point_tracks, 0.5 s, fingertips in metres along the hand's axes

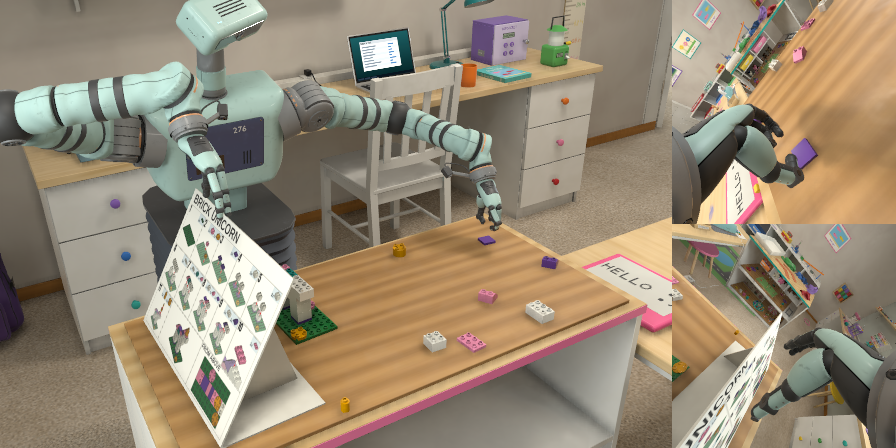R -205 -38 1133, 5 90 43, 47 36 -81, 81, tips 13 -10 103, 18 89 104, 3 89 105. L 369 10 1627, 4 90 43, -35 -39 85, 18, tips 13 -18 90, 14 -60 90, 5 -37 61. Base. Camera 797, -4 -89 -45
0: (204.5, 132.8, 1.082)
1: (205.0, 191.4, 1.174)
2: (224.0, 210.9, 1.092)
3 thumb: (0.013, -0.010, 0.103)
4 index: (0.018, 0.089, 0.104)
5 middle: (0.003, 0.089, 0.105)
10: (489.6, 181.2, 1.575)
11: (482.5, 224.0, 1.643)
12: (491.0, 230.1, 1.610)
13 thumb: (0.013, -0.018, 0.090)
14 index: (0.014, -0.060, 0.090)
15 middle: (0.005, -0.037, 0.061)
base: (0.000, 0.000, 0.000)

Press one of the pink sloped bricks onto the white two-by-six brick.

0: (204.5, 132.8, 1.082)
1: (205.0, 191.4, 1.174)
2: (224.1, 210.9, 1.092)
10: (488.2, 195.6, 1.591)
11: (480.7, 236.8, 1.661)
12: (490.5, 244.1, 1.625)
13 thumb: (0.013, -0.014, 0.090)
14 index: (0.013, -0.065, 0.091)
15 middle: (0.005, -0.037, 0.062)
